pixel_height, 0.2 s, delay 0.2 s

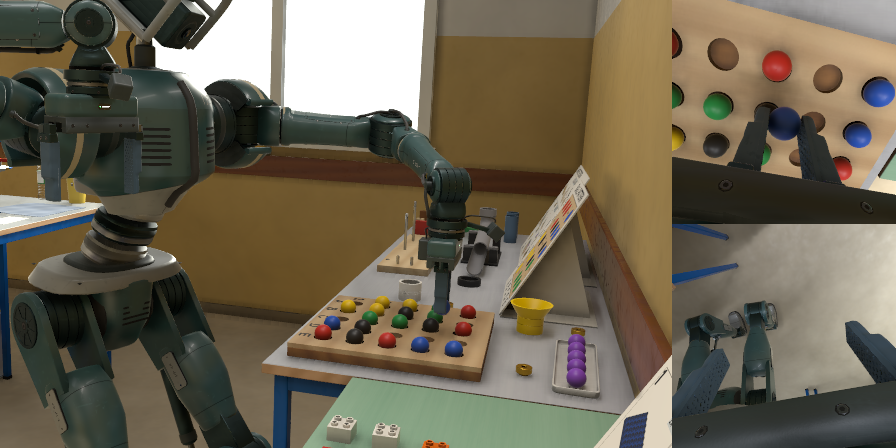R -313 129 952, 0 100 0, -59 0 -81, 110. L 200 349 1240, 0 100 0, -28 0 -96, 27. Base. Camera 431, 1 17 99, 100 -4 0

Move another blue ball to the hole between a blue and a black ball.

R093187302 L425327047500500500473 B500500500
